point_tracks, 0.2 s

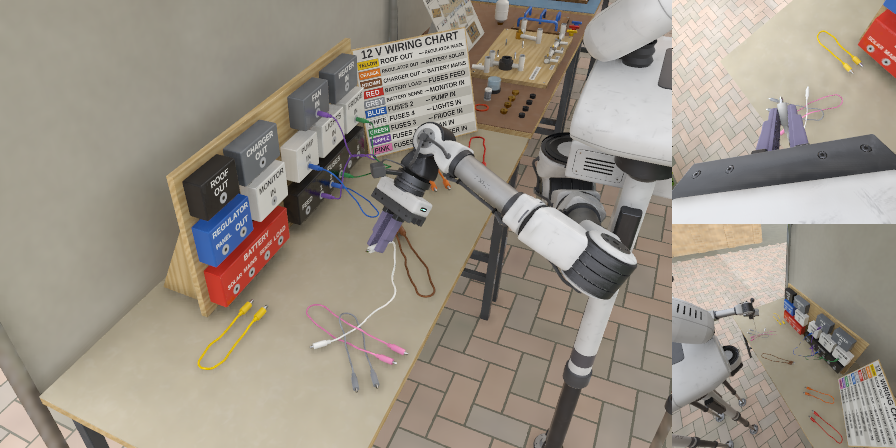R 81 38 1189, -46 86 22, -57 -48 67, 12. Base. Camera 1051, -4 -79 -61
0: (406.5, 189.1, 1.163)
1: (381.7, 246.7, 1.179)
2: (371.4, 238.4, 1.200)
base: (0.000, 0.000, 0.000)

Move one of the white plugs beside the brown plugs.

0: (409.4, 179.4, 1.167)
1: (380.1, 234.1, 1.188)
2: (374.3, 228.9, 1.201)
